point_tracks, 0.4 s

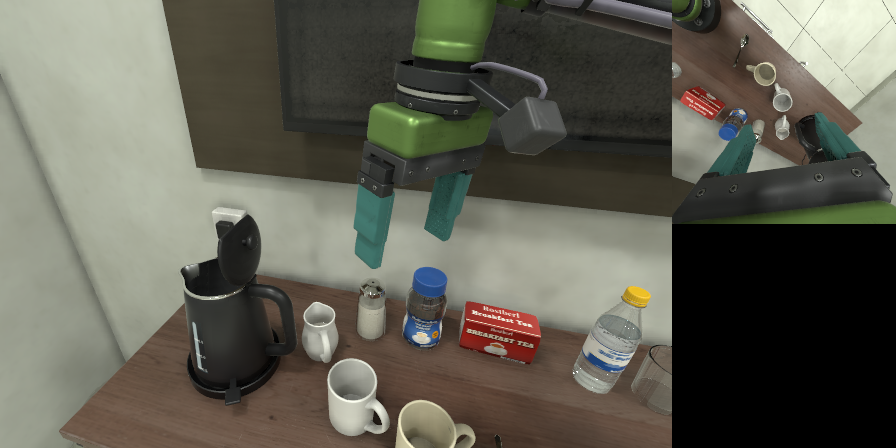R 68 12 329, -7 85 52, -83 24 -51, 83. Camera 574, 0 -88 -48
0: (433.2, 108.5, 0.266)
1: (441.0, 222.6, 0.355)
2: (363.8, 250.3, 0.303)

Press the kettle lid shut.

0: (391.5, 133.4, 0.321)
1: (386.7, 221.8, 0.418)
2: (330.2, 244.5, 0.360)
